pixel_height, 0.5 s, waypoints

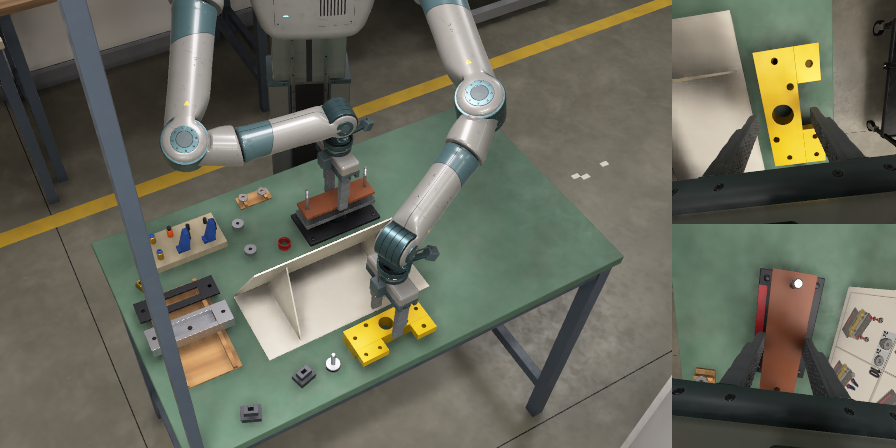R 27 1422 1280, -1 100 0, 48 1 -88, 55. L 140 1444 942, 0 100 0, 50 0 -87, 76. Base. Camera 1506, 1 77 64, 100 -2 0

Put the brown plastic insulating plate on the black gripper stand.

R335201062500500500490 L386316062
